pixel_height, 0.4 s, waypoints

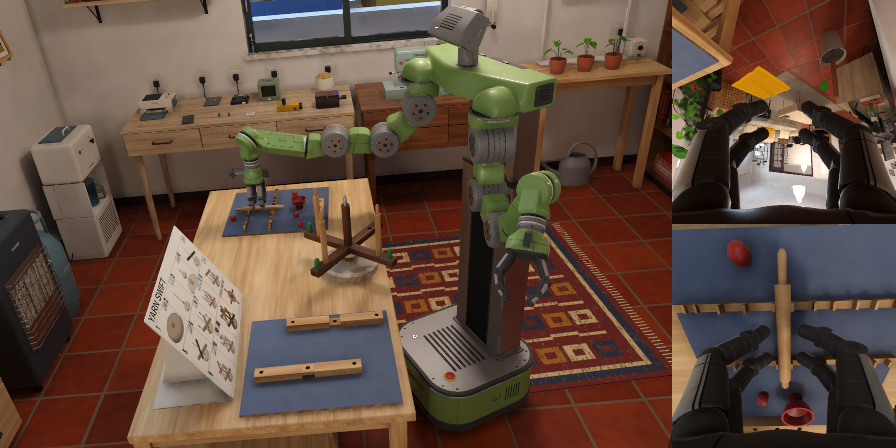R -364 978 1913, 0 100 0, 0 0 100, 30, tips 18 -23 146, 18 23 146, -18 23 146, -18 -23 146. L 340 790 1011, -30 70 -65, 91 0 -42, 37, tips 19 27 146, 18 -26 146, -18 -26 146, -18 26 147. Base. Camera 1032, -4 50 87, 100 7 0

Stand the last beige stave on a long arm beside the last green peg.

R259206034500500500501t500500500i500499500m500500500r500500500 L517296242500500500501t500499500i500500500m500501500r500500500 B500500500
